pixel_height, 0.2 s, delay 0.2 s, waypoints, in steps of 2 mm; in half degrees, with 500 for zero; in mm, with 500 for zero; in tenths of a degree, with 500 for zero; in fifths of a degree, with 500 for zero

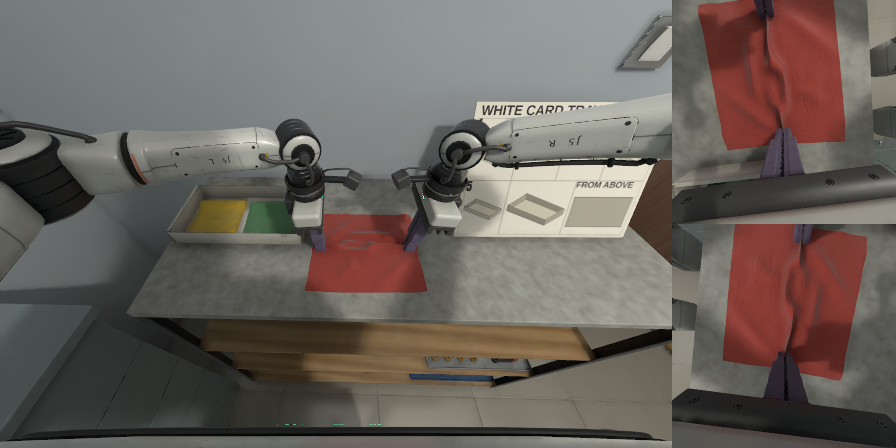R 173 442 323, -9 100 -1, 1 1 100, 2. L -37 442 324, 9 100 0, 0 0 -100, 2. Base. Head 0 49. Camera 1351, 0 75 66, 100 0 0

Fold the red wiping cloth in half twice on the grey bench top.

R411241461500500500501 L319240462500500500499 B500500500 E498499
